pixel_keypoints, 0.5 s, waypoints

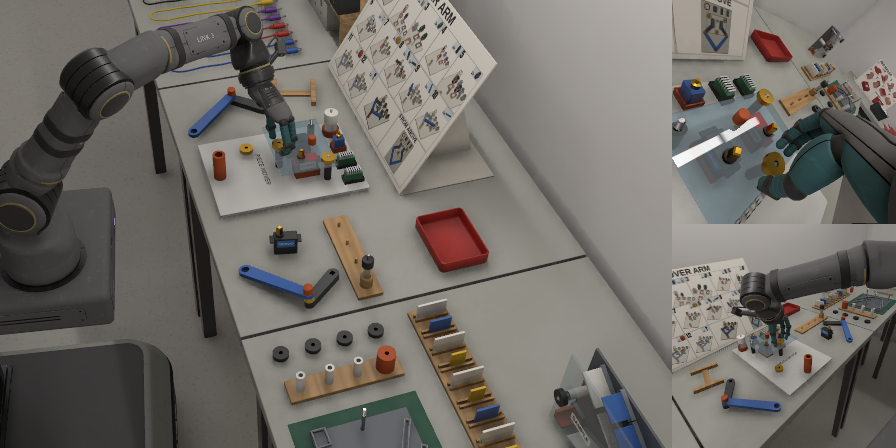R -103 -151 1653, -3 71 71, 56 60 -57, 36, tips 13 15 105, 17 63 105, 3 63 105. Camera 1134, 4 -71 -71

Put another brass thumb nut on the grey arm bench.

R442297500436366499449387502t500506500i500495500m500495500
